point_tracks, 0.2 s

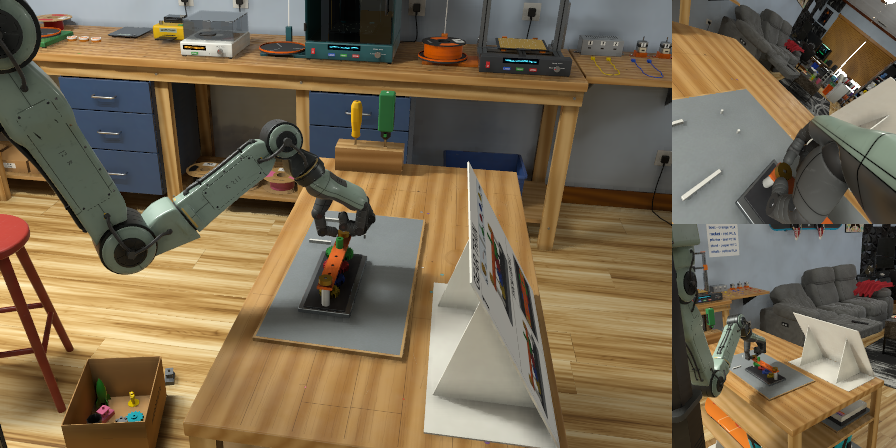R 17 29 1377, 0 89 46, 100 -4 7, 12, tips 24 34 129, 24 77 131, 8 54 84, -13 50 75. Base. Camera 740, 1 -88 -47
0: (343.4, 184.5, 1.321)
1: (335.6, 236.9, 1.375)
2: (350.8, 236.3, 1.378)
3: (0.024, 0.034, 0.129)
4: (0.024, 0.077, 0.131)
5: (0.008, 0.054, 0.084)
6: (-0.013, 0.050, 0.075)
base: (0.000, 0.000, 0.000)

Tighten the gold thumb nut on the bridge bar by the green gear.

0: (343.6, 184.2, 1.321)
1: (335.3, 236.8, 1.376)
2: (351.4, 236.1, 1.378)
3: (0.018, 0.033, 0.129)
4: (0.030, 0.079, 0.131)
6: (-0.013, 0.050, 0.074)
